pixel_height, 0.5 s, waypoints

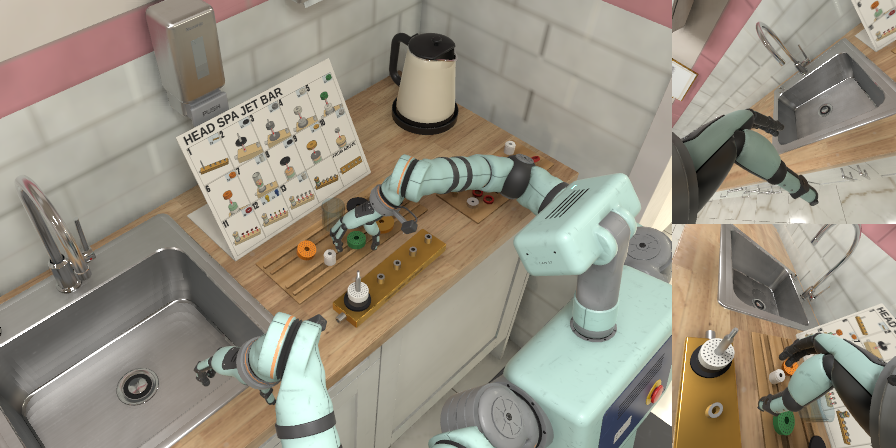R 32 1008 879, 0 100 -1, -100 0 4, 55, tips 13 5 105, 20 73 105, 5 73 105. L -148 846 470, -1 100 0, 93 1 -38, 81, tips 13 10 103, 18 -89 104, 3 -90 105. Base. Camera 1118, -1 73 68, 100 1 0

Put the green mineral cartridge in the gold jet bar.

R356230056501516500501t500500500i500500500m500500500 L238387272 B500500500
